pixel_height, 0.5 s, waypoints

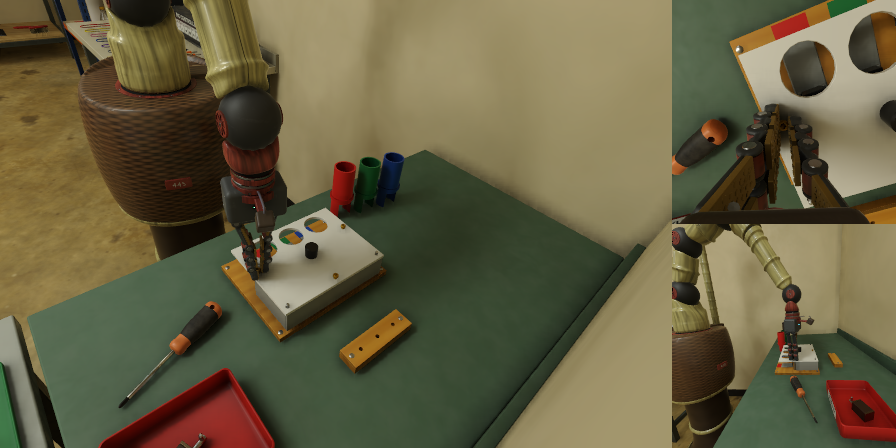R -97 498 465, -1 100 0, 92 1 38, 8. Base. Camera 581, 6 64 76, 100 -9 0

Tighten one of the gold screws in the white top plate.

R257263081499563500499 B500500500
